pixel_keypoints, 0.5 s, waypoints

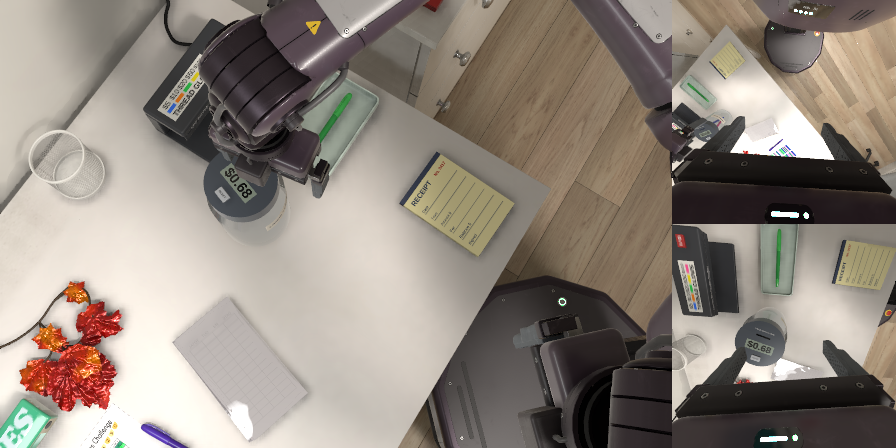R -76 -68 821, 0 23 97, 92 39 -9, 110. L 167 149 519, 0 23 97, 21 95 -23, 110. Camera 1774, 0 -23 -97

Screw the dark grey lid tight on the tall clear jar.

done
